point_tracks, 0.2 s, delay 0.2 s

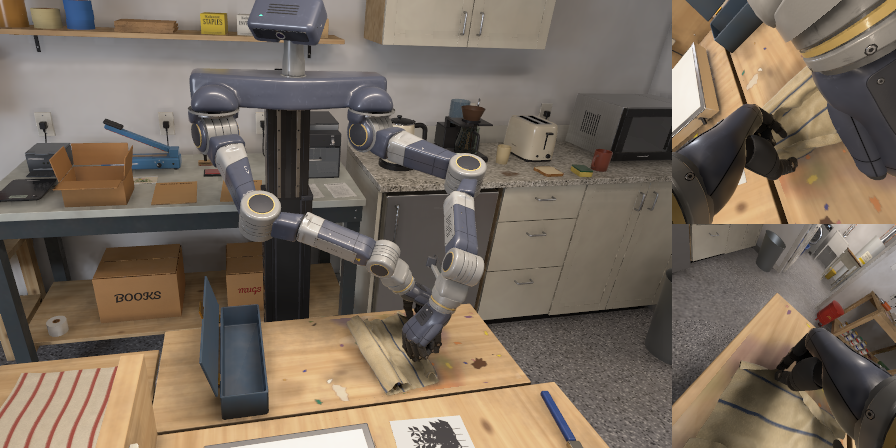R 204 250 1216, -5 90 44, 96 -8 26, 0, tips 14 39 125, 17 52 126, 6 45 62, -10 43 56, -22 42 51. L 203 294 1082, 25 83 50, 93 -35 12, 22, tips 15 -21 125, 15 -72 126, 7 -43 74, -10 -41 66, -21 -39 59. Base. Camera 777, 5 -90 -44
0: (420.2, 280.8, 1.163)
1: (410.8, 320.7, 1.213)
2: (418.0, 319.7, 1.218)
3: (0.014, 0.039, 0.125)
4: (0.017, 0.052, 0.126)
5: (0.006, 0.045, 0.062)
6: (-0.010, 0.043, 0.056)
7: (-0.022, 0.042, 0.051)
10: (415.3, 312.7, 1.022)
11: (432.0, 347.9, 1.084)
12: (415.5, 354.8, 1.080)
13: (0.015, -0.021, 0.125)
14: (0.015, -0.072, 0.126)
15: (0.007, -0.043, 0.074)
16: (-0.010, -0.041, 0.066)
17: (-0.021, -0.039, 0.059)
base: (0.000, 0.000, 0.000)

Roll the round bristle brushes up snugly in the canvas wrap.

0: (420.1, 280.8, 1.163)
1: (410.7, 320.7, 1.213)
2: (417.8, 319.7, 1.218)
3: (0.017, 0.054, 0.121)
4: (0.019, 0.039, 0.121)
5: (0.006, 0.045, 0.063)
7: (-0.021, 0.042, 0.051)
10: (415.4, 313.9, 1.023)
11: (432.1, 349.0, 1.086)
12: (415.7, 355.8, 1.081)
13: (0.014, -0.021, 0.125)
16: (-0.010, -0.040, 0.066)
